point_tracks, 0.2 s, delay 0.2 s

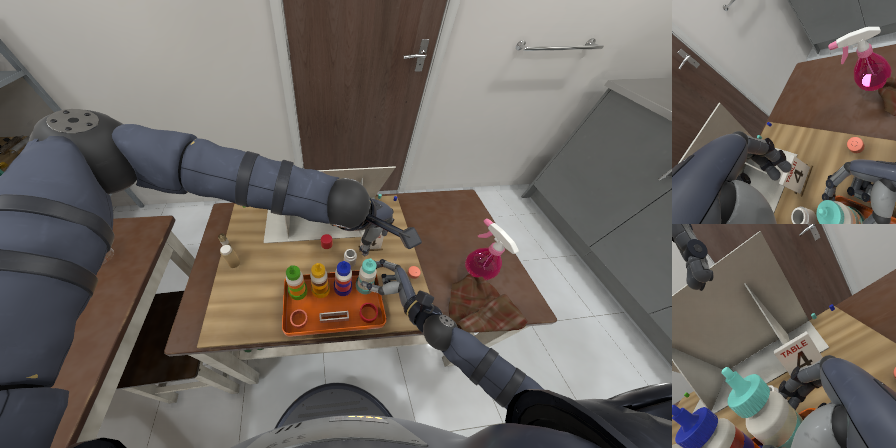R 92 142 679, -87 -4 49, 37 -71 60, 38, tips 15 18 124, 24 71 125, 6 72 125, -10 43 56, -22 42 51. L 86 37 557, 0 64 77, -58 63 -52, 57, tips 15 -11 124, 24 -83 125, 6 -83 125, -10 -41 67, -22 -39 60. Base. Camera 702, 0 -64 -77
0: (412.3, 280.7, 0.620)
1: (364.9, 283.0, 0.662)
2: (371.0, 265.5, 0.697)
3: (0.015, 0.018, 0.124)
4: (0.024, 0.071, 0.125)
5: (0.006, 0.072, 0.125)
6: (-0.010, 0.043, 0.056)
7: (-0.022, 0.042, 0.051)
10: (380.4, 201.8, 0.464)
11: (364.1, 250.7, 0.536)
12: (381.0, 228.2, 0.577)
13: (0.015, -0.011, 0.124)
14: (0.024, -0.083, 0.125)
15: (0.006, -0.083, 0.125)
16: (-0.010, -0.041, 0.067)
17: (-0.022, -0.039, 0.060)
base: (0.000, 0.000, 0.000)

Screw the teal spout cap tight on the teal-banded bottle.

0: (412.3, 280.6, 0.620)
1: (365.7, 280.6, 0.666)
2: (370.2, 267.6, 0.692)
3: (0.018, 0.047, 0.116)
4: (0.022, 0.057, 0.122)
5: (0.006, 0.058, 0.121)
6: (-0.011, 0.043, 0.056)
7: (-0.021, 0.042, 0.051)
10: (379.5, 209.4, 0.479)
11: (371.9, 258.3, 0.547)
12: (372.5, 231.4, 0.596)
17: (-0.021, -0.039, 0.060)
